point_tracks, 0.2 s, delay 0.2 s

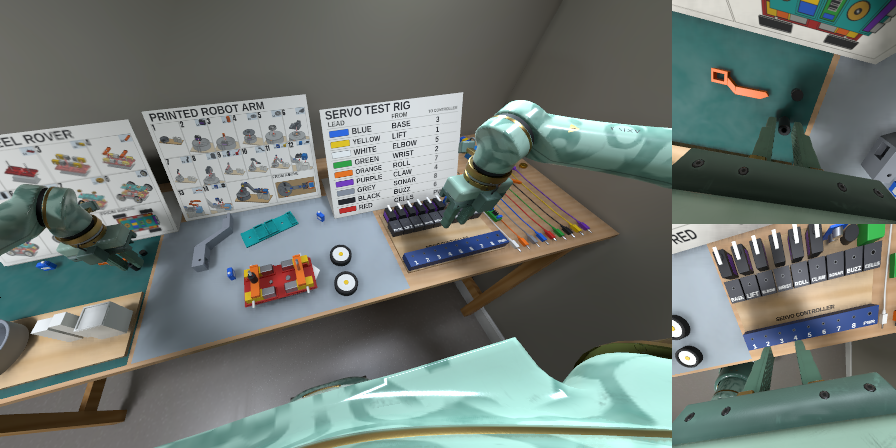R 268 -9 508, 0 62 79, 97 -21 16, 31. L -520 101 567, 1 63 78, 96 -21 16, 23. Base. Camera 534, 0 -62 -78
0: (480.1, 178.0, 0.413)
1: (443.3, 221.4, 0.504)
2: (463.1, 216.8, 0.512)
10: (88.8, 235.0, 0.474)
11: (139.1, 260.7, 0.571)
12: (120.2, 264.7, 0.564)
base: (0.000, 0.000, 0.000)

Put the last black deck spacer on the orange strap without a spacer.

0: (480.0, 178.0, 0.413)
1: (443.4, 221.4, 0.504)
2: (463.2, 216.8, 0.512)
10: (91.0, 236.7, 0.477)
11: (140.5, 261.8, 0.574)
12: (121.9, 265.8, 0.567)
